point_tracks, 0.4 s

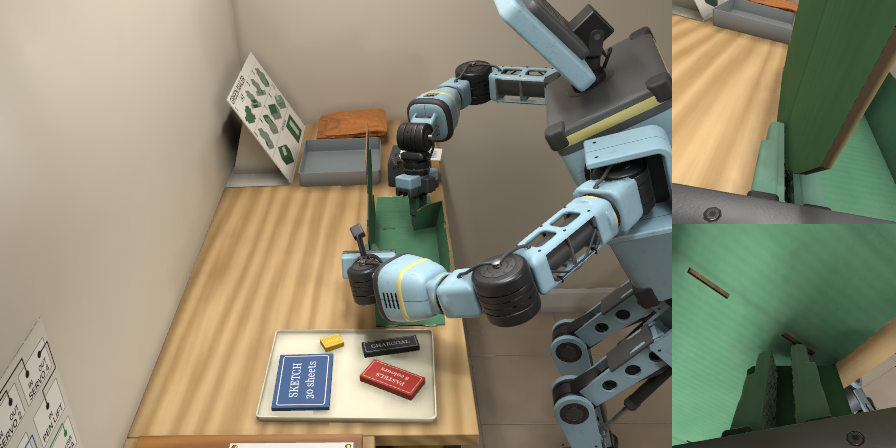R 205 -10 1880, 8 95 31, 69 -27 67, 13. L 77 57 1678, 8 -28 96, 100 -3 -9, 3. Base. Camera 970, -7 -87 -50
0: (415.8, 171.8, 1.843)
1: (413.7, 220.8, 1.869)
2: (422.1, 217.2, 1.891)
10: (368.0, 266.7, 1.563)
11: (375.0, 248.6, 1.677)
12: (364.7, 248.9, 1.679)
base: (0.000, 0.000, 0.000)

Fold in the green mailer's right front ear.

0: (428.8, 179.0, 1.805)
1: (429.1, 229.1, 1.828)
2: (434.7, 224.8, 1.855)
10: (368.0, 267.8, 1.564)
11: (374.5, 249.5, 1.678)
12: (365.4, 249.7, 1.680)
